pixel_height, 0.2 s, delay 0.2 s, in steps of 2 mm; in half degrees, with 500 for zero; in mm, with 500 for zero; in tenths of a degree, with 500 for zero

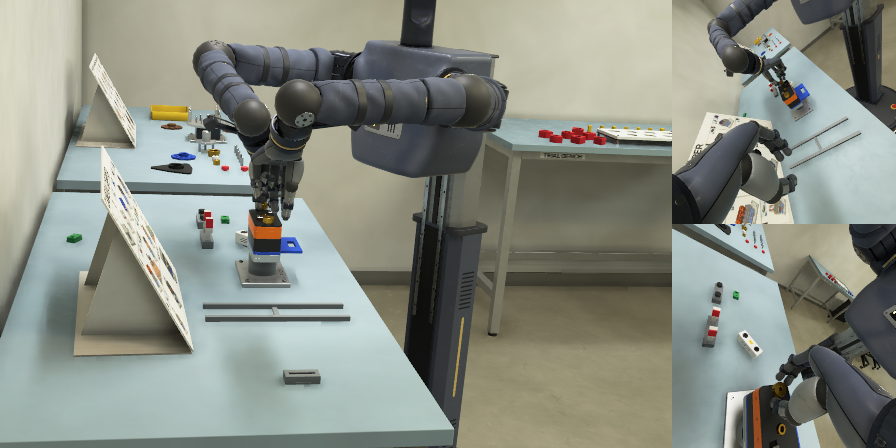R -117 493 1922, 0 100 0, 38 0 93, 25, tips 15 27 125, 24 66 126, 6 67 125, -10 40 66, -21 39 60. L -59 403 1537, 0 100 0, 30 0 -96, 26, tips 14 -26 124, 24 -67 125, 6 -67 125, -10 -40 66, -22 -39 60. Base. Camera 1490, 2 27 96, 100 -8 0

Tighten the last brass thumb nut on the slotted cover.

R262201499500502500477t500503499i500495499m500492500r500500500l500500500 L282208544500500500501t500500500i500500500m500500500r500500500l500500500 B500500500
